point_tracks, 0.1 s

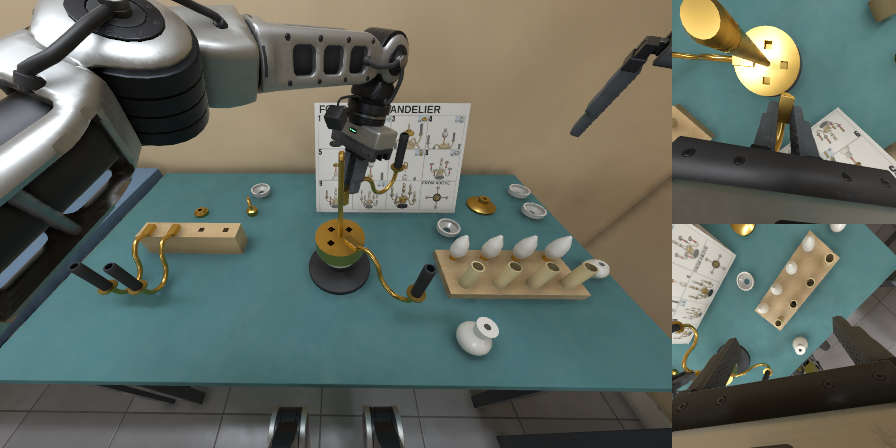R 351 -93 254, 8 54 84, 77 50 -40, 110. L 29 -79 452, -17 77 61, -60 -57 56, 15. Base. Head 0 46. Camera 474, 0 -70 -72
0: (837.6, -8.3, 0.153)
1: (577.9, 121.7, 0.280)
2: (731.1, 163.6, 0.228)
10: (364.5, 120.4, 0.378)
11: (343.9, 179.2, 0.461)
12: (355.2, 187.7, 0.442)
base: (0.000, 0.000, 0.000)
head: (-0.002, 0.800)

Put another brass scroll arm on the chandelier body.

0: (837.6, -8.6, 0.153)
1: (577.7, 121.6, 0.280)
2: (731.0, 163.6, 0.228)
10: (370.2, 137.2, 0.381)
11: (352.1, 195.5, 0.458)
12: (359.5, 200.2, 0.448)
head: (0.001, 0.797)
